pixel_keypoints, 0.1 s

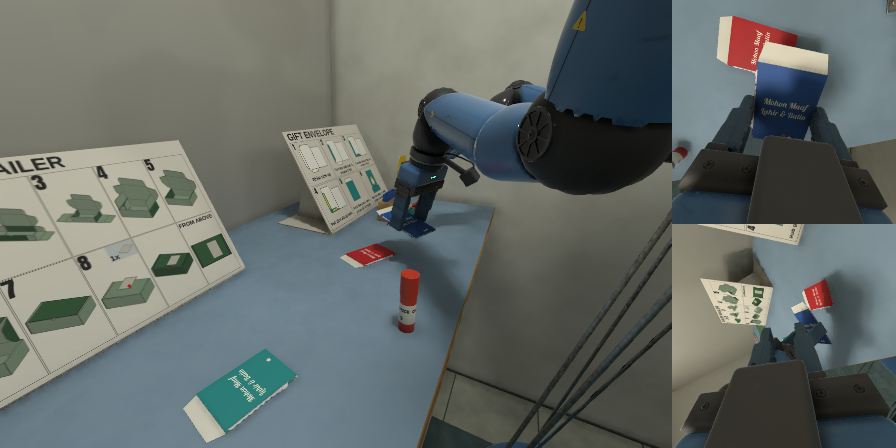R 241 -166 717, -83 56 2, 52 75 40, 26. L 157 -11 654, -13 84 53, 78 -25 57, 69. Base. Camera 321, -2 -94 -35

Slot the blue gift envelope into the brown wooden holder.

R644349499597380499605405499 L583405503585478497554486530 B500500500
